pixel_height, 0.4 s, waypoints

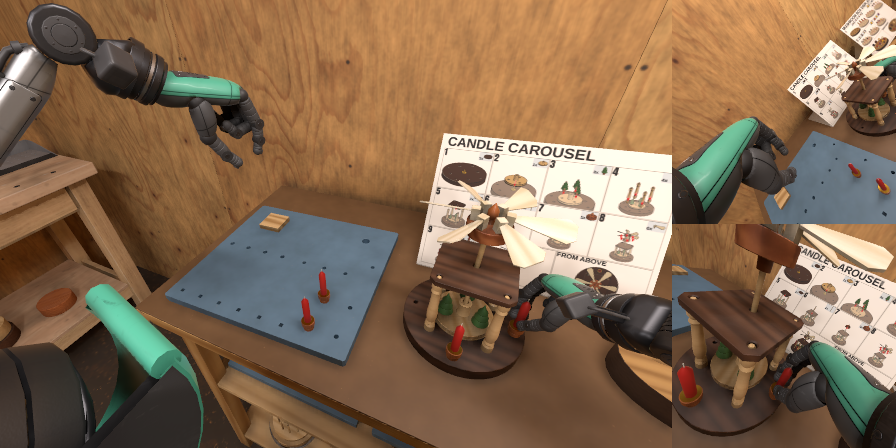R 288 438 324, -27 94 21, 16 -17 97, 4, tips 16 38 124, 24 57 125, 6 57 124, -10 43 56, -22 42 51. L -143 175 437, 21 97 16, -76 26 -59, 10, tips 15 -29 124, 15 -65 125, 7 -43 74, -10 -40 66, -22 -39 59. Base. Head 36 32. Camera 510, -3 58 81, 100 5 0

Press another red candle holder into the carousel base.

R519325053499500500496t501509497i498493497m500497499r500499500l501499500 L246152335500500500501t500500500i500500500m500499500r500500500l500500500 B500500500
